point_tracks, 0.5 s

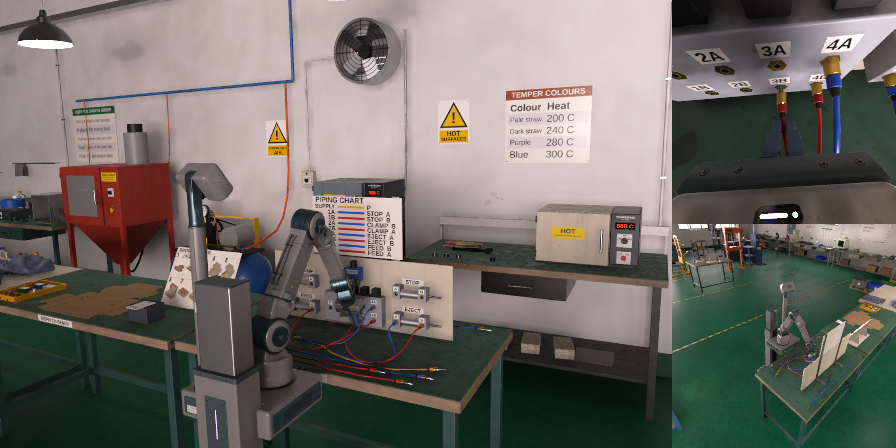R 80 399 2261, 28 78 56, 87 5 -50, 7. Base. Camera 1625, -3 -99 -16
0: (346.9, 300.5, 2.194)
1: (351.8, 320.8, 2.268)
2: (357.7, 321.7, 2.254)
base: (0.000, 0.000, 0.000)

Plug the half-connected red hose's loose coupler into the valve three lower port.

0: (348.8, 299.5, 2.208)
1: (353.4, 319.7, 2.282)
2: (359.6, 320.6, 2.268)
